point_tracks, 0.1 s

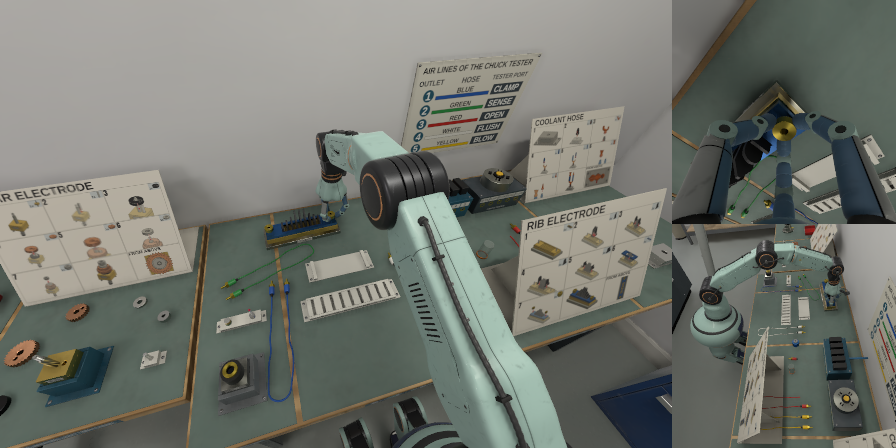R -17 -34 849, -3 68 73, 57 61 -55, 22, tips 0 -19 146, 17 10 146, -17 9 146. Base. Camera 650, 0 -69 -72
0: (330.4, 184.4, 0.762)
1: (326.3, 209.3, 0.861)
2: (333.4, 216.7, 0.838)
3: (0.000, -0.019, 0.146)
4: (0.017, 0.010, 0.146)
5: (-0.017, 0.009, 0.146)
base: (0.000, 0.000, 0.000)

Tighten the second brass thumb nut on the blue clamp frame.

0: (330.4, 184.0, 0.761)
1: (327.0, 210.2, 0.856)
2: (332.7, 215.1, 0.841)
4: (0.017, 0.011, 0.146)
5: (-0.018, 0.009, 0.146)
